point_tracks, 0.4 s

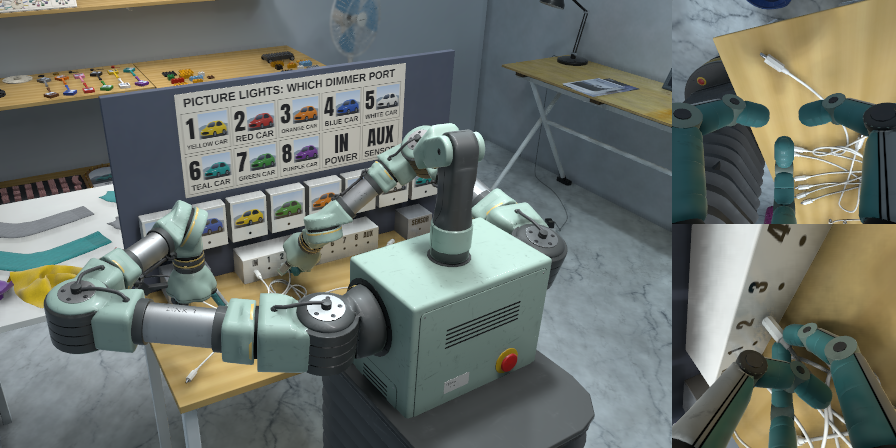R -121 110 1681, -39 44 81, 28 90 -35, 15, tips 0 28 101, 8 3 147, -9 3 148. L -279 212 1340, -1 88 47, -72 -33 61, 28, tips 0 22 133, 19 -11 132, -19 -11 132. Base. Camera 924, 0 -88 -47
0: (303.8, 247.4, 1.584)
1: (285.1, 260.5, 1.687)
2: (288.7, 273.4, 1.675)
3: (0.000, 0.028, 0.101)
4: (0.008, 0.003, 0.147)
5: (-0.009, 0.003, 0.148)
10: (189.7, 278.2, 1.284)
11: (188.5, 323.9, 1.355)
12: (202.7, 334.2, 1.325)
13: (0.000, 0.022, 0.133)
14: (0.019, -0.011, 0.132)
15: (-0.019, -0.011, 0.132)
base: (0.000, 0.000, 0.000)

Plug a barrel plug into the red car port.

0: (302.8, 246.6, 1.590)
1: (284.7, 261.0, 1.692)
2: (287.2, 270.2, 1.684)
4: (0.004, 0.007, 0.146)
5: (-0.001, 0.007, 0.143)
10: (189.7, 278.2, 1.285)
11: (188.5, 323.9, 1.356)
12: (202.6, 334.1, 1.326)
13: (0.000, 0.023, 0.133)
15: (-0.018, -0.011, 0.132)
